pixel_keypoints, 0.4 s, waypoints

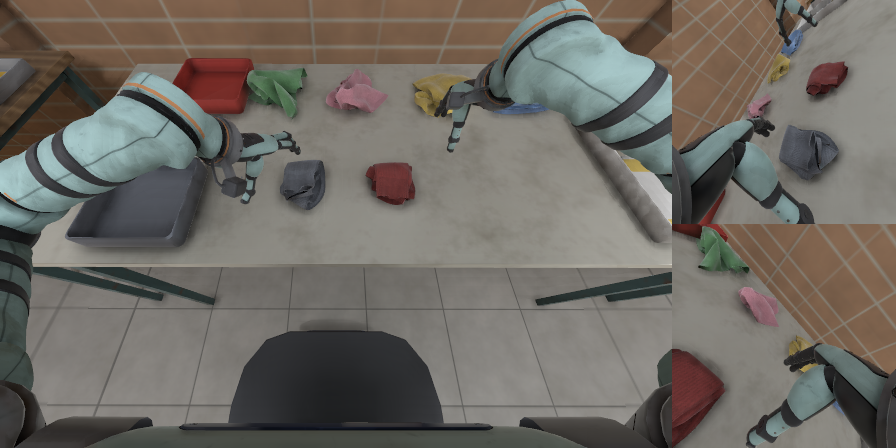R 219 -191 452, 0 46 89, 0 -89 46, 81, tips 13 -10 103, 18 89 104, 3 90 105. L -118 -88 426, 0 46 89, -55 74 -38, 81, tips 13 31 90, 18 -109 91, 3 -110 92. Base. Head 0 49. Camera 446, 0 -46 -89

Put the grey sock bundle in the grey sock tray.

R641260502613385502602332501t500500500i500500500m500500500 L429345560424442558467405534t500498502i499502502m500502502 B500501500 E498500
